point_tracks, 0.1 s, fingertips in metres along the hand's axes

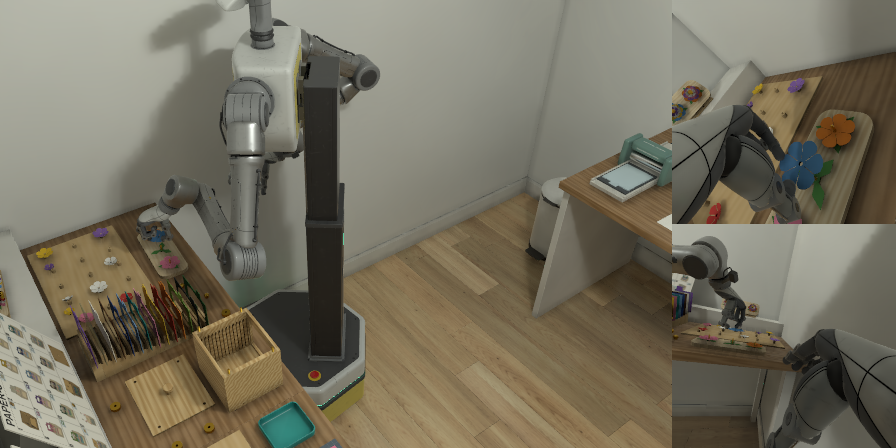R -309 -132 2264, -34 94 7, -88 -29 -38, 104, tips 9 -10 133, 25 112 135, 6 113 135, -11 113 131. L -565 50 2023, -1 81 59, 100 4 -3, 15, tips 16 -28 122, 17 -73 123, 7 -47 74, -11 -44 66. Base. Camera 1349, 0 -79 -62
0: (258.8, 153.4, 2.256)
1: (263.6, 191.0, 2.288)
2: (231.0, 180.0, 2.240)
3 thumb: (0.009, -0.010, 0.133)
4 index: (0.025, 0.112, 0.135)
5 middle: (0.006, 0.113, 0.135)
6 ring: (-0.011, 0.113, 0.131)
10: (149.6, 207.6, 1.952)
11: (161.2, 239.1, 2.022)
12: (150.0, 238.7, 2.023)
13 thumb: (0.016, -0.028, 0.122)
14 index: (0.017, -0.073, 0.123)
15 middle: (0.007, -0.047, 0.074)
16 ring: (-0.011, -0.044, 0.066)
base: (0.000, 0.000, 0.000)

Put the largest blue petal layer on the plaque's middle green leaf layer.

0: (258.7, 153.4, 2.255)
1: (263.5, 191.0, 2.287)
2: (230.9, 180.0, 2.240)
5 middle: (0.007, 0.113, 0.135)
10: (151.9, 210.2, 1.962)
11: (163.3, 241.5, 2.032)
12: (152.9, 241.4, 2.032)
13 thumb: (0.016, -0.030, 0.121)
14 index: (0.018, -0.071, 0.123)
